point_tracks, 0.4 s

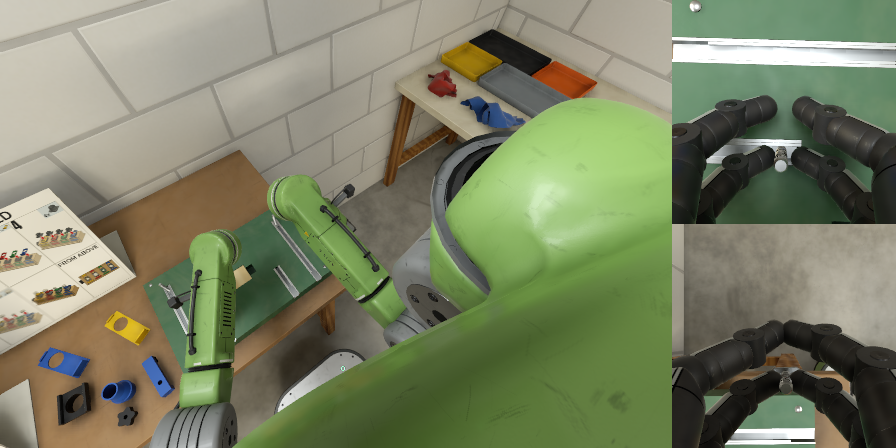R 14 9 744, 34 21 91, 62 68 -39, 0, tips 19 -5 146, 18 6 146, -18 10 146, -18 -8 146. L -320 225 736, -34 69 64, -62 -68 40, 9, tips 18 12 147, 18 -12 146, -18 -13 147, -18 13 146. Base. Camera 811, 0 -50 -86
0: (322.2, 215.3, 0.634)
1: (337.9, 223.9, 0.748)
2: (342.8, 229.3, 0.740)
3: (0.019, -0.005, 0.146)
4: (0.018, 0.006, 0.146)
5: (-0.018, 0.010, 0.146)
6: (-0.018, -0.008, 0.146)
10: (210.8, 286.6, 0.659)
11: (204.9, 308.3, 0.741)
12: (210.0, 317.4, 0.730)
13: (0.018, 0.012, 0.147)
14: (0.018, -0.012, 0.146)
15: (-0.018, -0.013, 0.147)
16: (-0.018, 0.013, 0.146)
base: (0.000, 0.000, 0.000)

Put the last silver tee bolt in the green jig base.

0: (322.2, 215.4, 0.634)
1: (337.9, 223.9, 0.748)
2: (342.8, 229.3, 0.740)
3: (0.019, 0.002, 0.142)
4: (0.018, -0.005, 0.140)
5: (-0.018, -0.003, 0.140)
6: (-0.018, 0.005, 0.140)
10: (210.2, 285.3, 0.659)
11: (204.3, 307.0, 0.742)
12: (209.3, 316.0, 0.731)
14: (0.018, -0.012, 0.147)
